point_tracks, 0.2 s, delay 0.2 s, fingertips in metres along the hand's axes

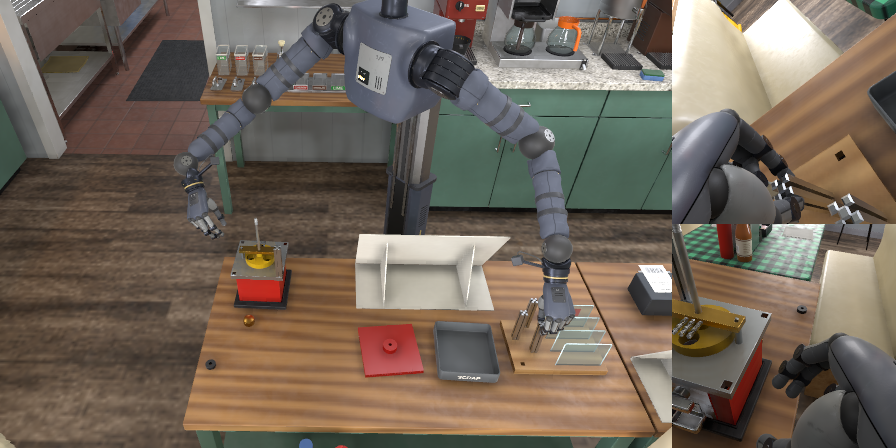R -355 12 1590, 51 69 51, -9 63 -77, 41, tips 15 19 124, 24 75 125, 6 75 125, -10 40 66, -21 39 60. L 550 279 1378, -2 76 65, 1 -65 76, 1, tips 15 -34 123, 16 -57 124, 7 -43 71, -10 -40 63, -20 -39 57. Base. Camera 2000, 1 -76 -65
0: (194.5, 199.0, 1.528)
1: (222.2, 220.8, 1.613)
2: (217.1, 233.4, 1.566)
3 thumb: (0.015, 0.019, 0.124)
4 index: (0.024, 0.075, 0.125)
5 middle: (0.006, 0.075, 0.125)
6 ring: (-0.010, 0.040, 0.066)
7 little: (-0.021, 0.039, 0.060)
10: (554.3, 297.5, 1.300)
11: (540.1, 324.4, 1.386)
12: (542.4, 330.8, 1.370)
13 thumb: (0.015, -0.034, 0.123)
14 index: (0.016, -0.057, 0.124)
15 middle: (0.007, -0.043, 0.071)
16 ring: (-0.010, -0.040, 0.063)
17 little: (-0.020, -0.039, 0.057)
base: (0.000, 0.000, 0.000)

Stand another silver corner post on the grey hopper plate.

0: (194.5, 199.0, 1.528)
1: (222.2, 220.8, 1.613)
2: (217.0, 233.4, 1.566)
3 thumb: (0.015, 0.018, 0.124)
10: (555.6, 295.5, 1.293)
11: (541.2, 322.8, 1.378)
12: (543.4, 328.9, 1.363)
13 thumb: (0.017, -0.049, 0.118)
14 index: (0.019, -0.042, 0.118)
15 middle: (0.007, -0.043, 0.066)
16 ring: (-0.010, -0.040, 0.059)
17 little: (-0.020, -0.040, 0.053)
